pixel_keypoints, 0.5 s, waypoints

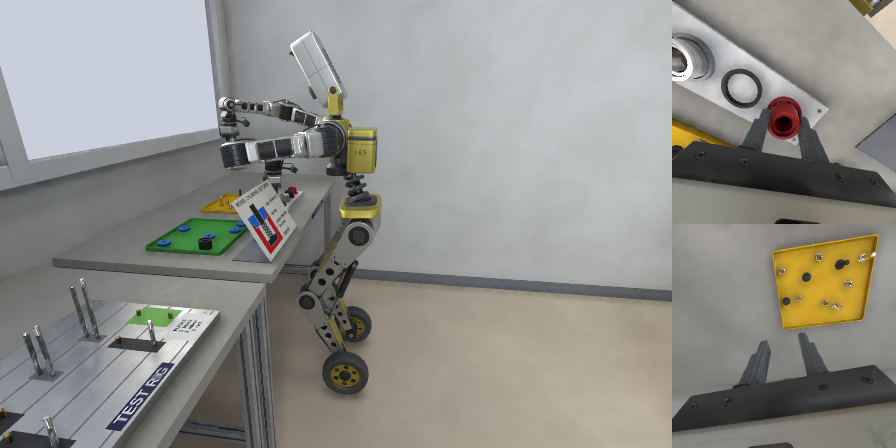R -473 -324 1577, -1 94 34, -5 34 -94, 40. L -249 -87 1425, 0 94 34, 21 33 -92, 39. Base. Camera 449, 0 -94 -34

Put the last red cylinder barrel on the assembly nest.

R394352500 L437426501439471505439466497
